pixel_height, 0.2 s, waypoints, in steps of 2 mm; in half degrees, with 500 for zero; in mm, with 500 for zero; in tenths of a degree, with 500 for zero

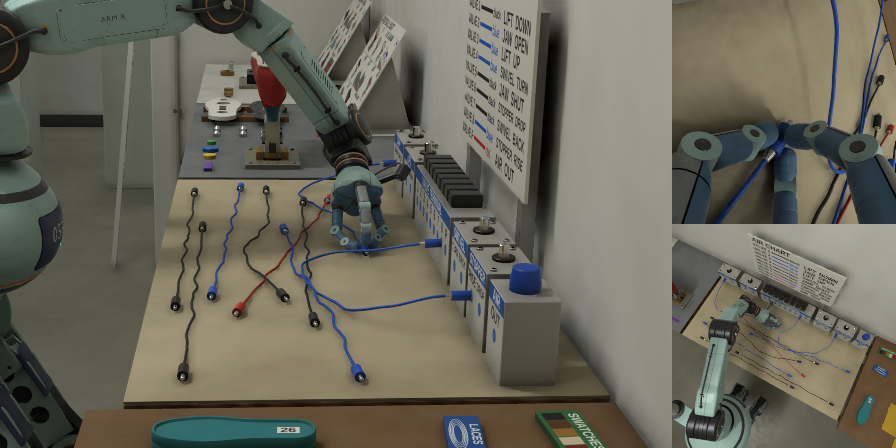R 59 545 1790, 13 56 -82, -81 -41 -41, 10, tips 0 -14 146, 8 5 145, -13 9 147. Base. Camera 1344, 1 28 96, 100 -2 0

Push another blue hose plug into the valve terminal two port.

R364241400500500500490t500503499i499499499m504496498 B500500500
